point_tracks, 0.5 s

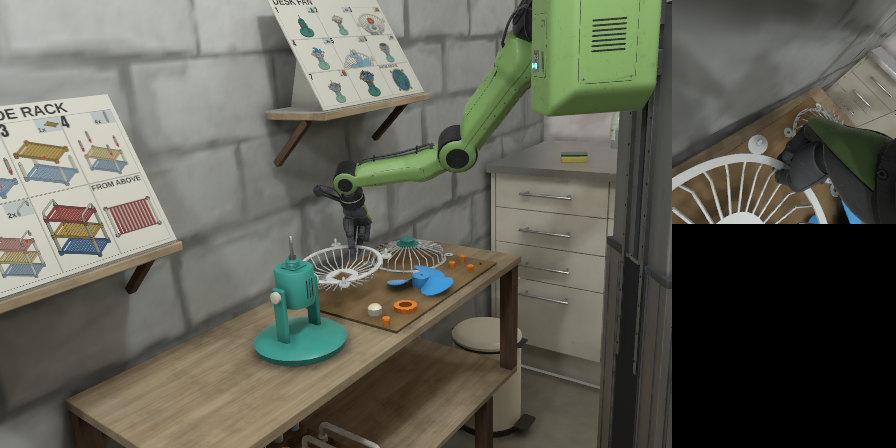R 48 74 1652, -2 100 2, 36 -1 93, 0, tips 15 42 124, 23 50 125, 7 50 125, -10 43 56. Base. Camera 613, -7 -96 -27
0: (353.7, 206.1, 1.649)
1: (351.6, 250.5, 1.643)
2: (354.0, 250.1, 1.661)
3: (0.015, 0.042, 0.124)
4: (0.023, 0.050, 0.125)
5: (0.007, 0.050, 0.125)
6: (-0.010, 0.043, 0.056)
base: (0.000, 0.000, 0.000)

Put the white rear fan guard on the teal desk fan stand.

0: (348.9, 202.2, 1.611)
1: (351.5, 247.6, 1.598)
2: (352.3, 247.4, 1.618)
3: (0.017, 0.056, 0.118)
4: (0.021, 0.041, 0.122)
5: (0.006, 0.042, 0.121)
